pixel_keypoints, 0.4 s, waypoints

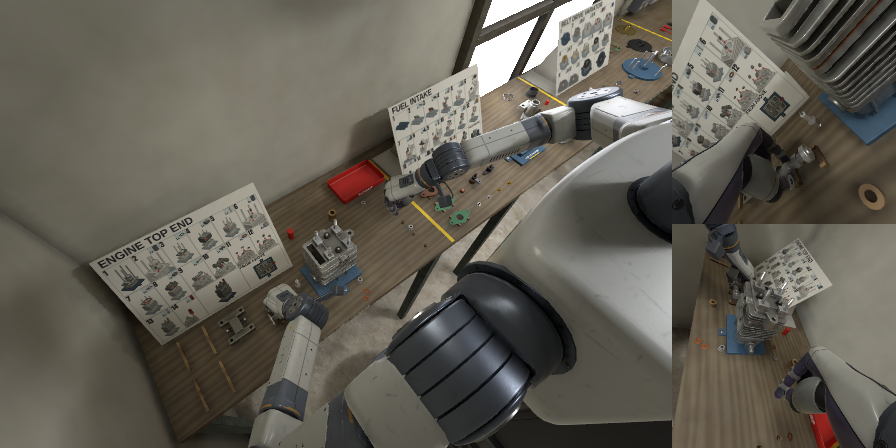R 169 -35 946, 0 54 84, -100 -3 3, 0, tips 8 53 120, 18 43 121, 6 46 65, -10 43 56, -22 42 51. L -142 239 916, -16 62 77, 59 68 -44, 5, tips 15 -32 124, 16 -61 125, 7 -44 63, -10 -41 57, -22 -41 52. Base. Camera 950, 0 -54 -84

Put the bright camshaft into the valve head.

R564440500t508508497i501494497m500499499r500499501l500500500 L450594493450629496446622492t501487496i502512496m500500499r500498499l500499500 B500500500
